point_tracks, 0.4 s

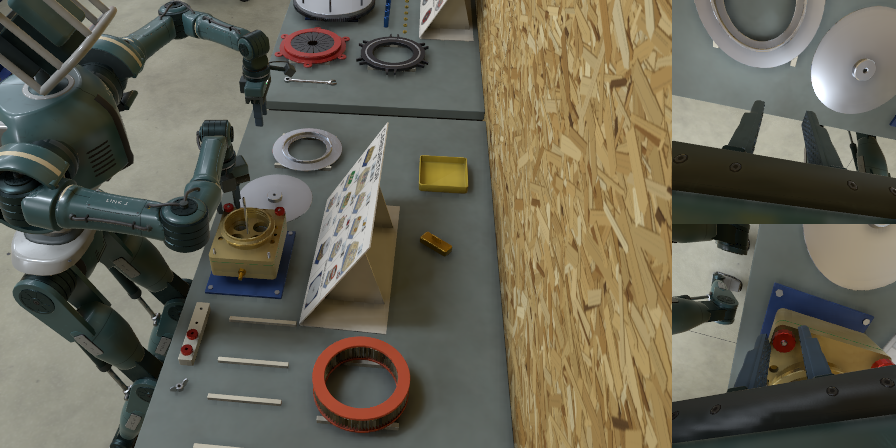R -257 -44 1637, 1 73 68, 91 -30 30, 32. L -199 -287 1824, 1 73 69, -11 68 -72, 43. Base. Camera 2019, -1 -73 -68
0: (220.9, 164.9, 1.555)
1: (216.8, 207.6, 1.629)
2: (237.6, 201.3, 1.645)
10: (256.1, 75.6, 1.742)
11: (257.9, 121.9, 1.801)
12: (262.3, 108.5, 1.847)
base: (0.000, 0.000, 0.000)

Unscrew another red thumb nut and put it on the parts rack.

0: (220.9, 164.9, 1.555)
1: (223.2, 205.7, 1.634)
2: (231.3, 203.2, 1.640)
